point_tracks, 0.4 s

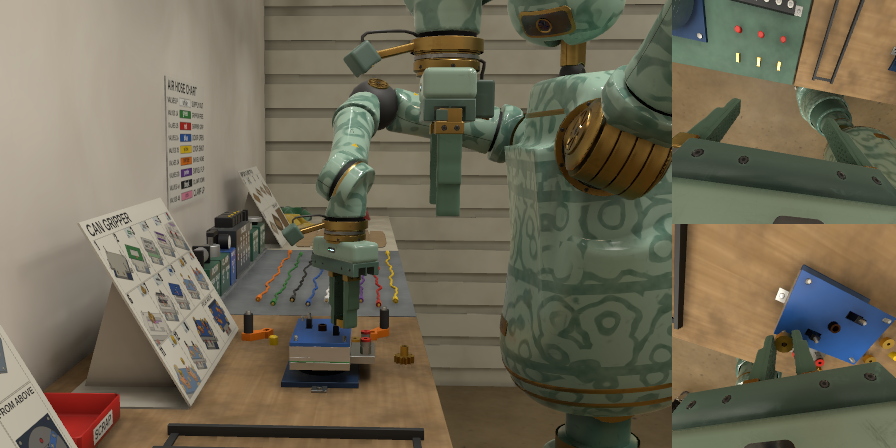R 12 143 1122, -1 99 11, -56 -10 82, 22. L 106 -26 722, -1 99 12, 8 -12 99, 110. Base. Camera 384, 0 -99 -12
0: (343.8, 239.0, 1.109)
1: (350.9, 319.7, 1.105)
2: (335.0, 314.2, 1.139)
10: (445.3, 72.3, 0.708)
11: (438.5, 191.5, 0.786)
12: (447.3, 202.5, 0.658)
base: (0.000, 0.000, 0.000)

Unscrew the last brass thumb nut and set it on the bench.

0: (336.5, 227.4, 1.160)
1: (337.5, 303.4, 1.164)
2: (333.2, 300.7, 1.183)
10: (445.5, 72.3, 0.708)
11: (438.6, 191.5, 0.787)
12: (447.4, 202.5, 0.658)
